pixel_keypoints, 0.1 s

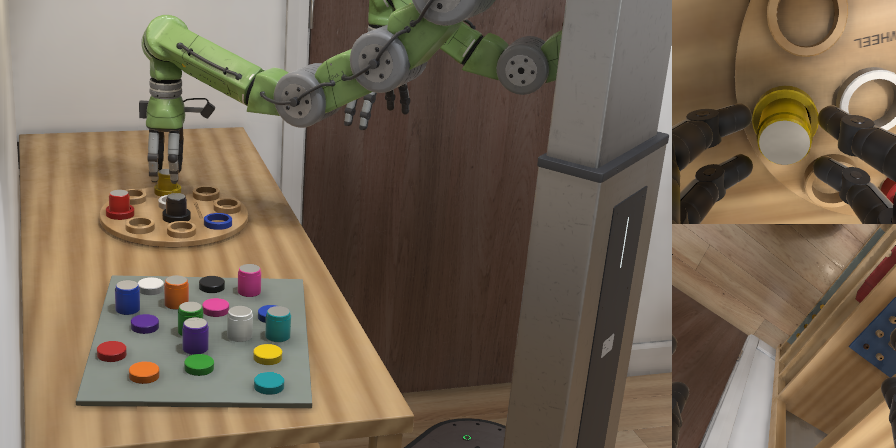R 84 -222 2256, -5 92 39, -60 28 -75, 126, tips 18 -74 147, 18 74 147, -18 74 147, -18 -74 147. L -322 -102 2127, -5 92 39, 2 39 -92, 40, tips 19 28 146, 18 -28 146, -18 -28 146, -18 28 146. Base. Camera 802, 5 -92 -39

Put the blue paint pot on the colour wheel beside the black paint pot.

R544247500560323500519346500 L330310495329408495332393496t500500500i500500500m500500500r500500500 B500500500
